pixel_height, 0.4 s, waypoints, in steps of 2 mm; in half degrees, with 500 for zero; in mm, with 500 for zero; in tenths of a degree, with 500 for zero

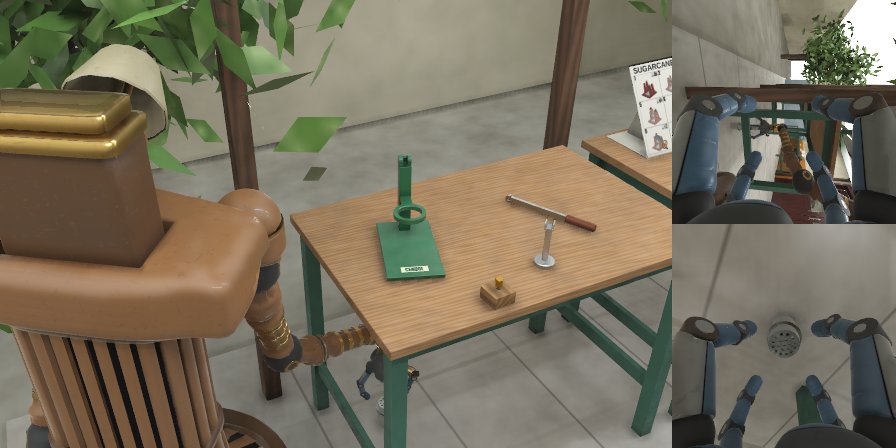R 99 1711 1639, 0 100 0, -99 0 -14, 109, tips 0 -64 179, 64 0 178, 0 64 179, -64 0 178. L -639 1351 1623, 84 10 54, -32 -70 63, 110, tips 0 65 179, 65 0 179, 0 -64 179, -65 0 179. Base. Camera 1854, -2 54 84, 100 4 0

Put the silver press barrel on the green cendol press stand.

R386392070500500500497t500503500i498500500m500497500r502500500 L144318252500500500499t500500500i500500500m500499500r501500500 B500500500
